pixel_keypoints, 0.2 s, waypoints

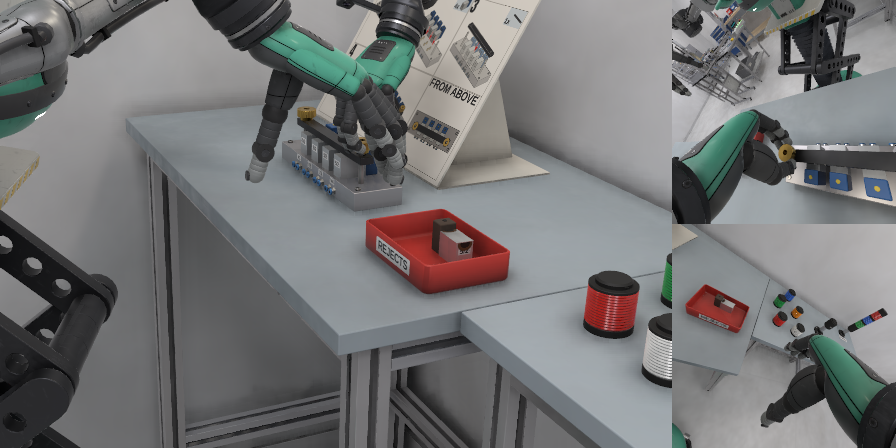R -12 -50 894, -2 93 37, 98 -5 17, 96, tips 15 -12 123, 21 106 124, 4 106 125, -13 107 122, -28 104 102. L 34 -110 1330, -2 93 36, 57 -29 77, 20, tips 15 -28 124, 23 -63 126, 6 -64 125, -10 -43 56, -22 -41 51. Camera 466, 2 -93 -36

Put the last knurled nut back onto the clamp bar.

R489214500421418500549412500 L528243501533375495518381507t501483495i499509497m500507497r500500500l501500500
